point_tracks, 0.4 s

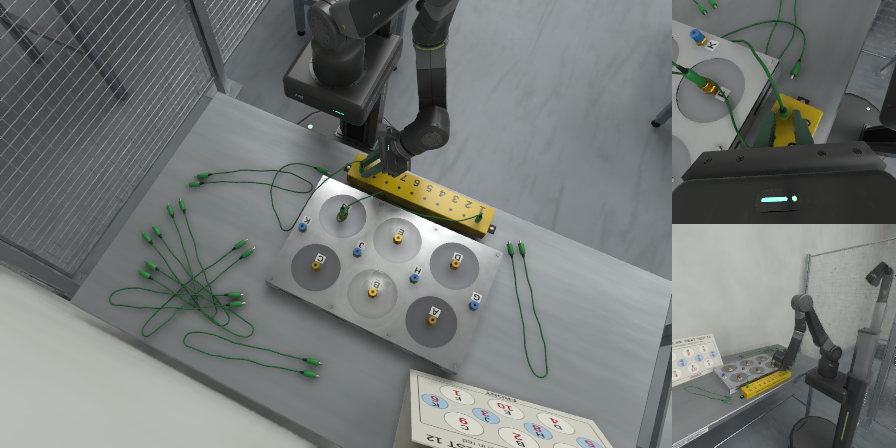R 79 -146 1287, -65 33 69, -7 -92 38, 24. Base. Camera 1195, 0 -38 -93
0: (398.5, 147.4, 1.204)
1: (365.7, 174.9, 1.279)
2: (364.2, 160.1, 1.295)
base: (0.000, 0.000, 0.000)

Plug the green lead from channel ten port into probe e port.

0: (401.8, 143.6, 1.194)
1: (369.6, 173.2, 1.267)
2: (367.5, 158.1, 1.286)
